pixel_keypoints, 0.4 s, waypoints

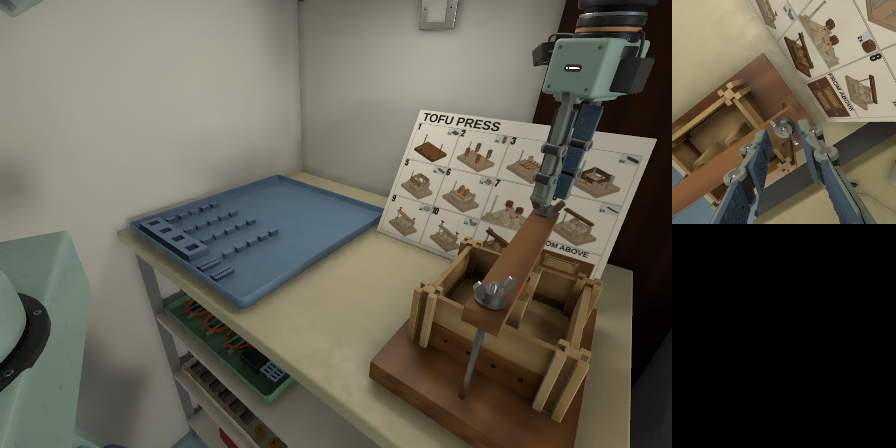R 309 -54 472, -2 88 47, 86 -22 45, 34. Base. Camera 382, 2 -89 -46

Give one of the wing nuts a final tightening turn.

R752262376709425374725411406 B500500500
